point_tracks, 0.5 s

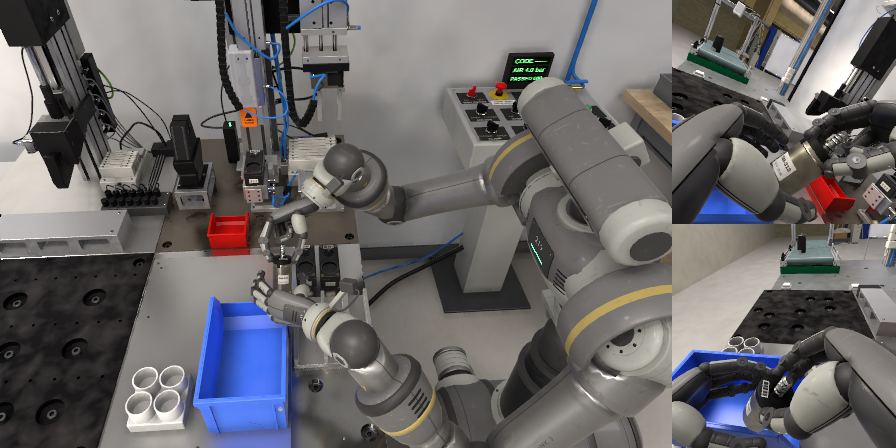R -96 58 859, -8 100 0, -99 -8 7, 28, tips 13 18 104, 20 60 106, 4 59 105, -8 35 47, -18 35 43. L -98 96 862, -19 -43 88, 98 1 21, 58, tips 12 -4 104, 18 -74 105, 3 -75 105, -10 -75 102, -23 -77 91. Camera 836, 0 -73 -68
0: (286.8, 188.9, 0.859)
1: (294.9, 256.7, 0.857)
2: (268.4, 254.5, 0.860)
3: (0.013, 0.018, 0.104)
4: (0.020, 0.060, 0.106)
5: (0.004, 0.059, 0.105)
6: (-0.008, 0.035, 0.047)
7: (-0.018, 0.035, 0.043)
10: (287.4, 316.4, 0.756)
11: (302.2, 275.9, 0.870)
12: (258.8, 276.6, 0.854)
13: (0.012, -0.004, 0.104)
14: (0.018, -0.074, 0.105)
15: (0.003, -0.075, 0.105)
16: (-0.010, -0.075, 0.102)
17: (-0.023, -0.077, 0.091)

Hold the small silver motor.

0: (286.8, 188.8, 0.858)
1: (290.6, 256.3, 0.857)
2: (272.5, 254.8, 0.860)
3: (0.015, 0.044, 0.095)
4: (0.019, 0.046, 0.102)
5: (0.005, 0.047, 0.101)
6: (-0.009, 0.036, 0.047)
10: (287.4, 316.8, 0.756)
11: (299.2, 276.4, 0.869)
12: (262.0, 277.0, 0.855)
13: (0.012, -0.011, 0.104)
14: (0.018, -0.067, 0.105)
15: (0.003, -0.068, 0.105)
16: (-0.010, -0.068, 0.102)
17: (-0.023, -0.070, 0.092)
